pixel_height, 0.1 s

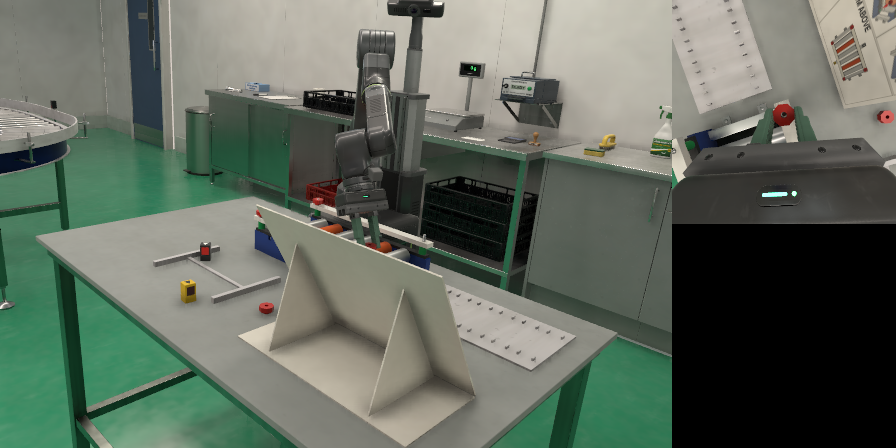R 99 437 1198, 22 91 -37, -86 0 -51, 29. Base. Camera 569, 2 31 95, 100 -6 0

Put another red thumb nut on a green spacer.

R367248123500500500485
